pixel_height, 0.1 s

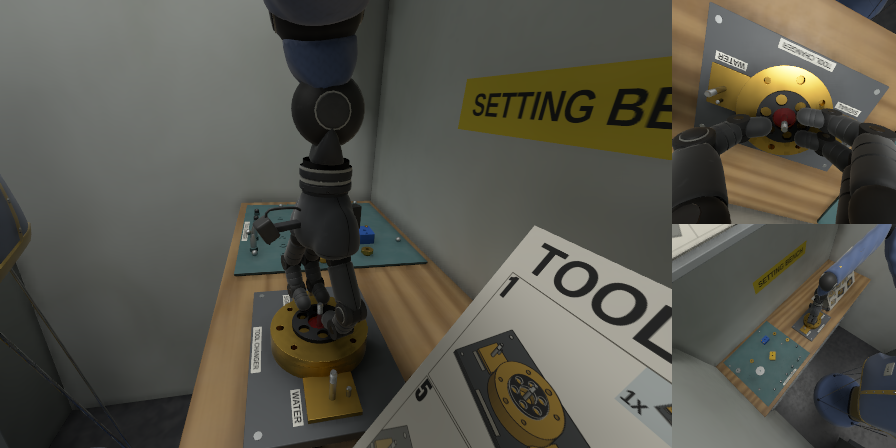R -8 269 342, 0 100 0, -50 0 86, 28, tips 0 -26 158, 15 24 160, -15 24 160. Camera 328, 2 37 93, 100 -5 0

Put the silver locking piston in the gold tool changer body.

R321293079500498500500t500500500i500500500m500500500
